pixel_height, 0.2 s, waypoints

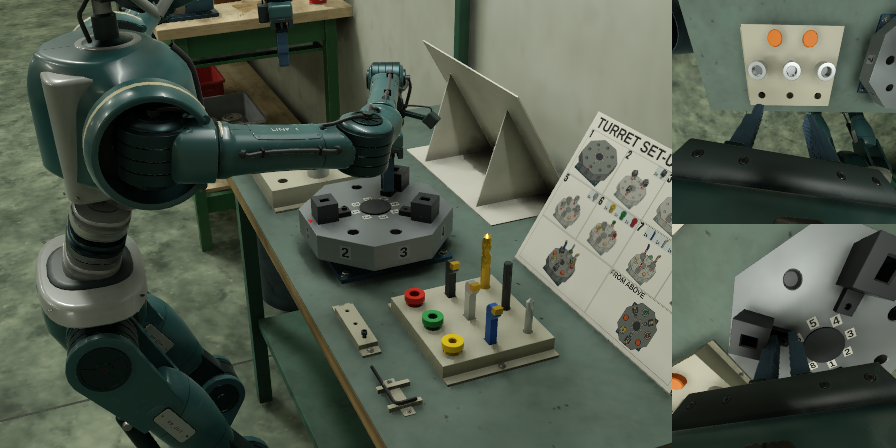R 72 692 1448, 0 100 0, 6 0 -100, 13. L -134 516 1723, 0 100 0, 12 0 -99, 54. Base. Camera 798, -2 47 88, 100 4 0

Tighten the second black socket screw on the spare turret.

R387181106500443500501 L282055282 B500500500
